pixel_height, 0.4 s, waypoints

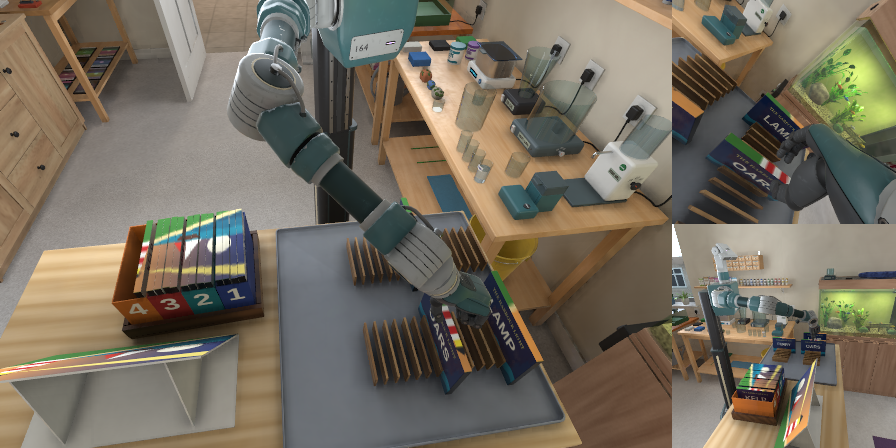R 223 598 297, 1 99 -12, 99 1 14, 31, tips 14 24 124, 24 70 125, 7 70 125, -10 41 66, -21 39 60. Base. Camera 757, 1 76 65, 100 -1 0

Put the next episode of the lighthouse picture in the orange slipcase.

R448319140500500500487t501509500i500491500m500491500l499500500 B500500500
